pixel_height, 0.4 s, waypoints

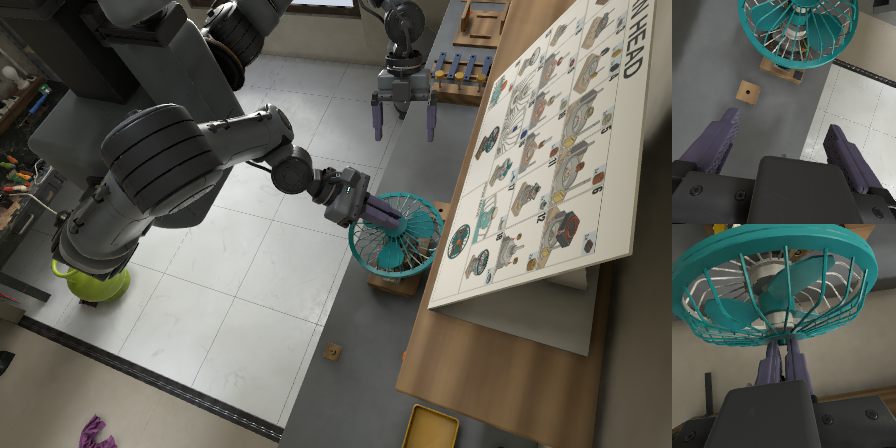R -41 711 410, 76 62 -22, 27 0 96, 9. L -2 692 596, -9 87 -49, -98 0 19, 94. Base. Camera 907, -18 85 49, 98 20 0

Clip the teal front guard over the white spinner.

R391218196500500500515 L404133214 B500500500
